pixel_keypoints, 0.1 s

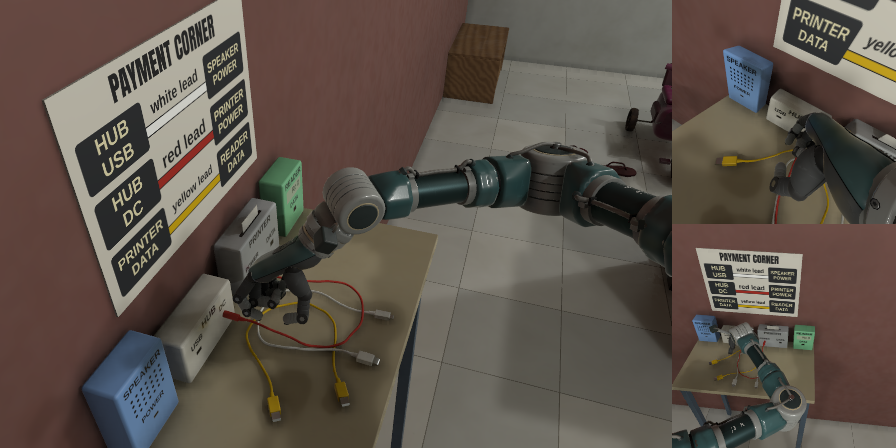R -93 147 827, -6 95 30, -98 -10 14, 17, tips 17 25 106, 17 69 107, 7 44 74, -10 40 66, -21 39 59. Base. Camera 702, 0 -79 -61

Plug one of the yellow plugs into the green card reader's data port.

R425553486445666490416669481t500500500i500500500m500501499r500500500l500500500 B500500500
